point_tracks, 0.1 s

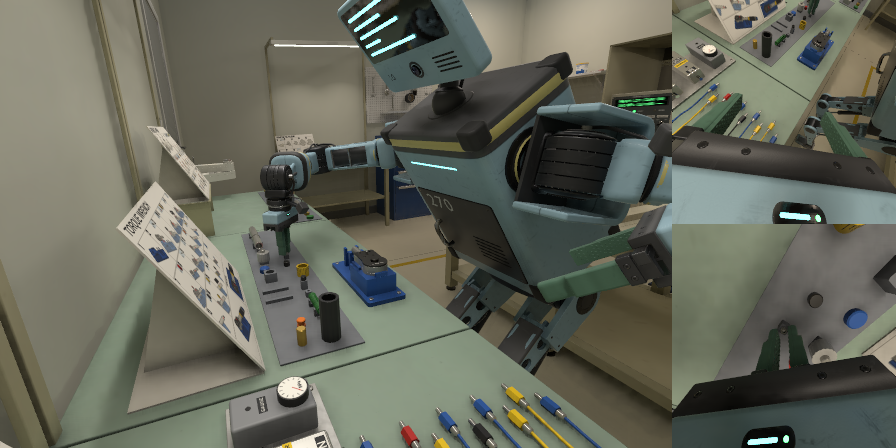R -148 74 980, 5 95 29, -38 29 -88, 13. L 263 52 382, -53 41 74, 72 -23 65, 110. Base. Camera 368, -6 -96 -28
0: (279.2, 208.2, 0.945)
1: (286.4, 246.6, 0.994)
2: (280.5, 250.7, 0.965)
10: (714.8, 225.6, 0.294)
11: (583.8, 252.5, 0.425)
12: (551.9, 290.2, 0.340)
base: (0.000, 0.000, 0.000)

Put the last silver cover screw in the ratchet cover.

0: (279.2, 208.2, 0.945)
1: (285.5, 247.2, 0.990)
2: (281.4, 250.0, 0.970)
10: (715.3, 225.8, 0.294)
11: (584.1, 252.6, 0.425)
12: (552.2, 290.4, 0.340)
